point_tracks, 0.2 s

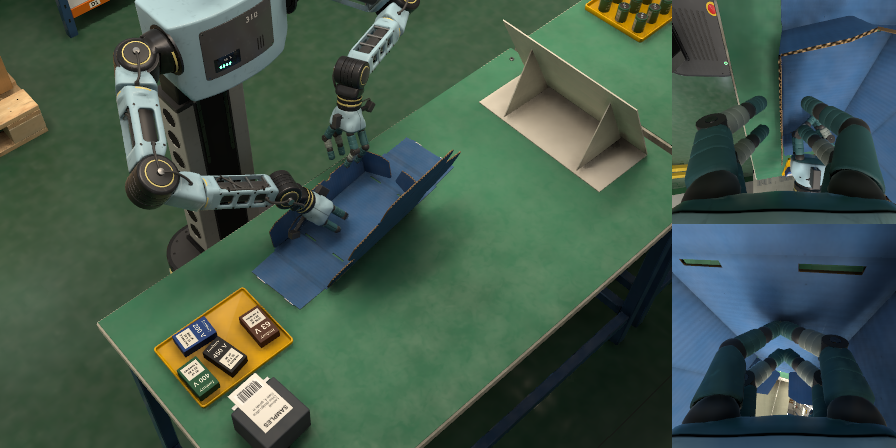R 6 -8 2112, 56 31 76, -65 -41 64, 0, tips 18 -7 130, 19 2 128, -19 5 131, -19 -5 131. L 22 -167 2140, -7 85 53, 73 41 -56, 34, tips 19 25 131, 19 -26 131, -19 -25 131, -19 25 131. Base. Camera 2500, -1 -61 -80
0: (308.6, 203.5, 2.020)
1: (340.2, 221.3, 2.106)
2: (334.9, 218.0, 2.118)
3: (0.018, -0.007, 0.130)
4: (0.019, 0.002, 0.128)
5: (-0.019, 0.005, 0.131)
6: (-0.019, -0.005, 0.131)
10: (347.5, 110.7, 2.076)
11: (351.9, 159.3, 2.125)
12: (335.7, 151.2, 2.155)
13: (0.019, 0.025, 0.131)
14: (0.019, -0.026, 0.131)
15: (-0.019, -0.025, 0.131)
16: (-0.019, 0.025, 0.131)
base: (0.000, 0.000, 0.000)

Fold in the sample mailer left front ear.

0: (308.7, 206.7, 2.027)
1: (340.1, 224.2, 2.113)
2: (334.7, 220.8, 2.126)
3: (0.019, 0.019, 0.115)
4: (0.019, -0.030, 0.104)
5: (-0.019, -0.032, 0.101)
6: (-0.019, 0.032, 0.101)
10: (346.5, 120.8, 2.086)
11: (350.8, 168.9, 2.135)
12: (334.8, 160.8, 2.165)
